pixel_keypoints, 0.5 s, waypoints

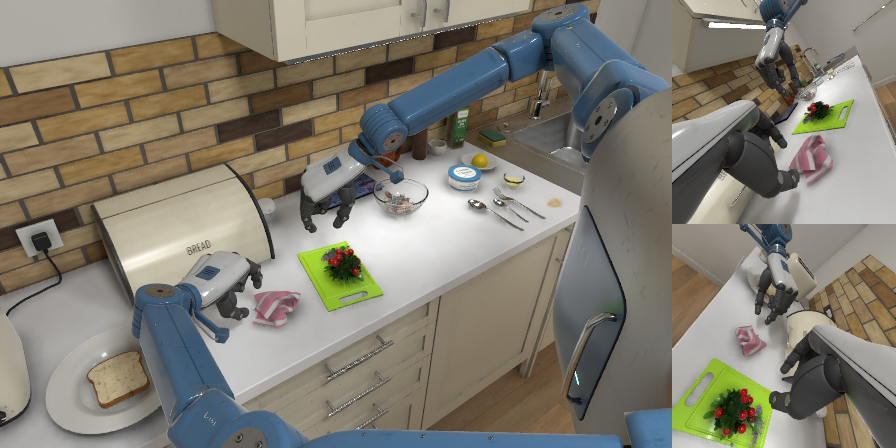R -26 0 1183, -6 69 72, -95 17 -24, 23, tips 21 36 177, 21 98 178, 9 62 106, -14 57 94, -30 55 85. L -194 163 1100, 21 46 86, -36 86 -37, 28, tips 21 -32 177, 21 -101 178, 9 -62 105, -14 -57 94, -30 -55 85. Camera 1765, -2 -82 -58

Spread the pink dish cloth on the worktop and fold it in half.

R492442503500494504480499503t500500500i500500500m500500500l501500499 L406587541422627540430593540t500500500i499500500m500500500r500500500l500499500
